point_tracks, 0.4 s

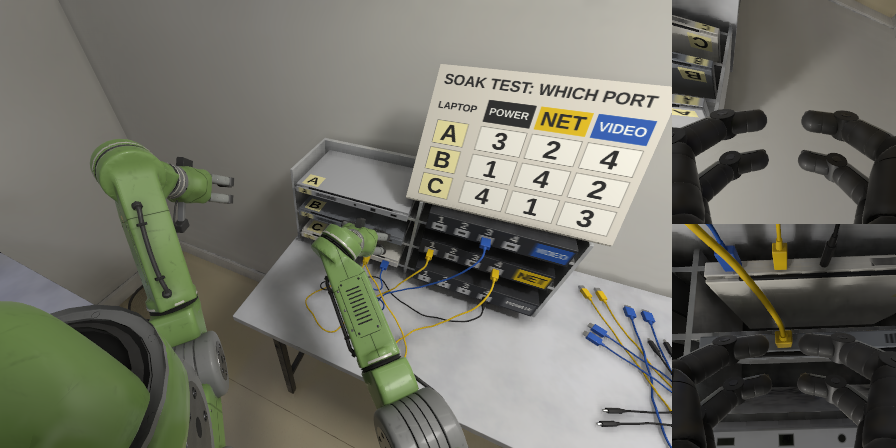R 85 31 787, 34 -6 94, -91 -29 31, 21, tips 18 -18 131, 18 19 130, -18 18 131, -18 -18 131. L -280 -74 671, 7 0 100, -100 -5 7, 25, tips 19 20 130, 18 -21 130, -18 -20 130, -18 20 131. Base. Head 25 41. Camera 1498, 0 -75 -66
0: (354.3, 239.7, 0.675)
1: (373.8, 236.8, 0.781)
2: (359.4, 232.2, 0.794)
3: (0.018, -0.018, 0.131)
4: (0.018, 0.019, 0.130)
5: (-0.018, 0.018, 0.131)
6: (-0.018, -0.018, 0.131)
10: (182.1, 183.5, 0.551)
11: (203.4, 190.4, 0.672)
12: (222.3, 191.3, 0.669)
13: (0.019, 0.020, 0.130)
14: (0.018, -0.021, 0.130)
15: (-0.018, -0.020, 0.130)
16: (-0.018, 0.020, 0.131)
base: (0.000, 0.000, 0.000)
head: (0.433, 0.722)

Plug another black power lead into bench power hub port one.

0: (346.5, 241.0, 0.617)
1: (367.3, 242.7, 0.725)
2: (352.0, 237.8, 0.738)
6: (-0.018, -0.019, 0.130)
10: (182.2, 183.6, 0.551)
11: (203.3, 190.4, 0.672)
12: (222.4, 191.3, 0.669)
13: (0.019, 0.020, 0.131)
14: (0.018, -0.020, 0.130)
15: (-0.018, -0.020, 0.131)
